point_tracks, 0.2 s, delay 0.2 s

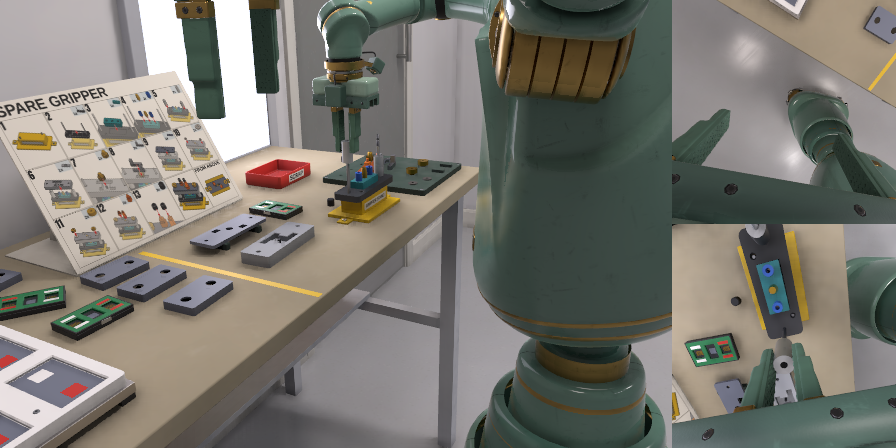R 20 -144 1135, 4 93 36, 86 15 -49, 18. L -80 -113 526, 4 93 35, 26 -35 90, 110. Base. Camera 400, -4 -93 -35
0: (343.9, 77.3, 1.092)
1: (337.1, 143.1, 1.145)
2: (355.4, 145.0, 1.126)
10: (225.9, -66.8, 0.483)
11: (268.0, 78.2, 0.584)
12: (206.2, 103.0, 0.467)
base: (0.000, 0.000, 0.000)

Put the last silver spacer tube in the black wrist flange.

0: (345.6, 104.7, 1.110)
1: (341.3, 168.6, 1.160)
2: (354.3, 170.3, 1.147)
10: (225.5, -66.2, 0.484)
11: (267.6, 78.6, 0.585)
12: (205.8, 103.4, 0.468)
